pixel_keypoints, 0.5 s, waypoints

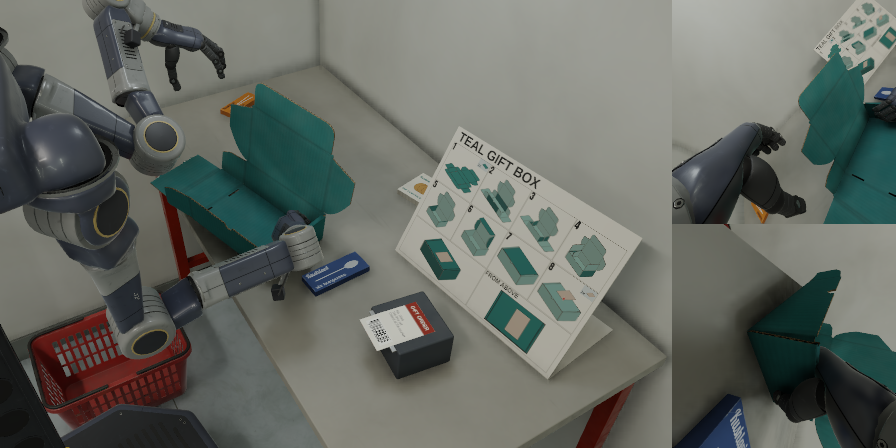R -63 41 1393, 46 14 88, -78 -40 47, 3, tips 17 40 123, 23 58 124, 4 57 124, -12 55 120, -28 59 108. L -292 -309 1364, 15 67 72, -94 32 -11, 80, tips 15 1 125, 21 -95 126, 4 -94 125, -12 -95 122, -28 -96 107. Base. Camera 1774, 0 -75 -66

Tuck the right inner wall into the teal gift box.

R437519502471532502465528500t504536478i497481492m501493496r500498499l500500501 L345206501339293501387270501t500499499i500500500m500500500r500500500 B500500500
